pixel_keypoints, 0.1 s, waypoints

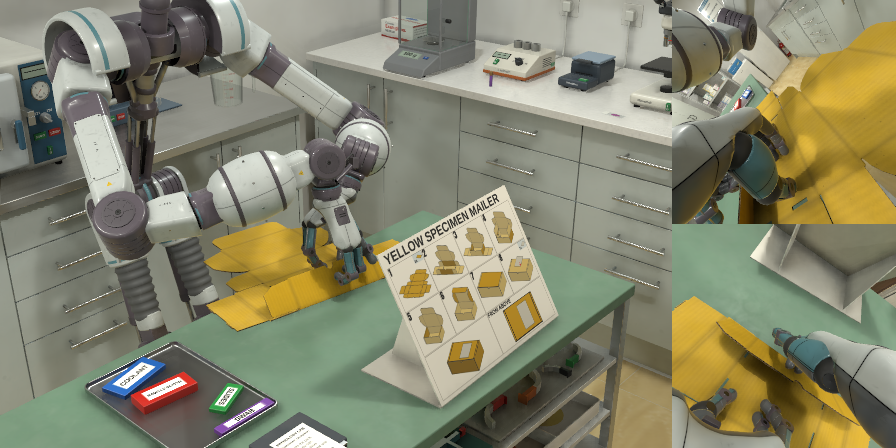R -13 84 2114, -30 67 68, 54 71 -45, 0, tips 83 118 99, 32 99 130, 8 107 137. L -15 82 2188, 17 96 21, 80 -26 54, 41, tips 21 -27 153, 30 -88 155, 5 -89 154. Base. Camera 1905, -2 -91 -42

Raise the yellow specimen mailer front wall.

R508507503489552504494561504t499501499i501501500m499496500 L484482501505548502481560500t499500500i500496501m500500500 B500500500
